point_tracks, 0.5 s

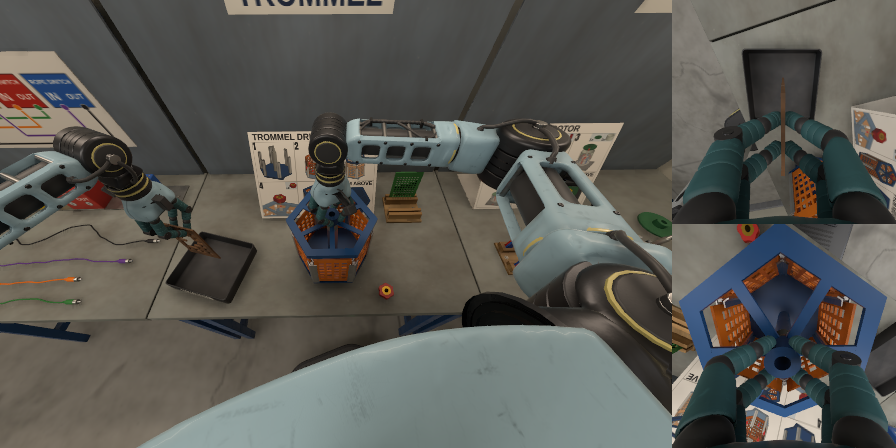R -12 -22 569, 0 55 83, -86 43 -28, 12, tips 19 -16 130, 19 13 130, -19 12 130, -19 -15 130. L -380 9 537, 0 55 83, 26 -80 54, 0, tips 19 6 131, 19 -8 130, -19 -8 130, -19 6 130. Base. Camera 694, 0 -55 -83
0: (329.4, 180.9, 0.469)
1: (335.8, 211.8, 0.573)
2: (324.8, 217.1, 0.564)
3: (0.019, -0.016, 0.130)
4: (0.019, 0.013, 0.130)
5: (-0.019, 0.012, 0.130)
6: (-0.019, -0.015, 0.130)
10: (140.5, 193.7, 0.437)
11: (179.3, 223.5, 0.543)
12: (174.0, 230.3, 0.532)
13: (0.019, 0.006, 0.131)
14: (0.019, -0.008, 0.130)
15: (-0.019, -0.008, 0.130)
16: (-0.019, 0.006, 0.130)
base: (0.000, 0.000, 0.000)

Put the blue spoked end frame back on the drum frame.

0: (329.3, 182.4, 0.471)
1: (333.5, 213.8, 0.574)
2: (326.7, 217.1, 0.569)
3: (0.018, 0.005, 0.121)
4: (0.021, -0.023, 0.104)
5: (-0.017, -0.018, 0.112)
6: (-0.017, 0.019, 0.109)
10: (140.3, 193.7, 0.437)
11: (179.2, 223.6, 0.542)
12: (173.9, 230.4, 0.531)
13: (0.019, -0.008, 0.124)
14: (0.019, 0.017, 0.116)
15: (-0.019, 0.015, 0.116)
16: (-0.019, -0.015, 0.118)
